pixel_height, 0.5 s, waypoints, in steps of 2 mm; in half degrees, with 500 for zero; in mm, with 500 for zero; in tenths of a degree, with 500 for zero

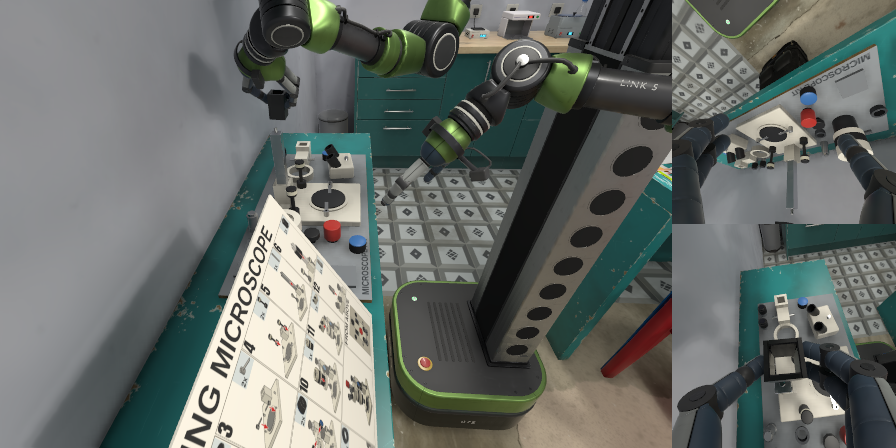R -134 214 723, 6 76 65, 99 0 -10, 30, tips 0 -23 144, 12 24 146, -12 23 146. L 132 316 522, -36 87 34, -68 0 -73, 109, tips 0 64 146, 12 -63 147, -12 -62 147. Base. Camera 1279, -1 62 79, 100 2 0

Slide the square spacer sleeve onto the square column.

R271102531498495499485t500518493i500484495m500483495 L407183481500500500499t500499500i500500500m500500500 B500500500
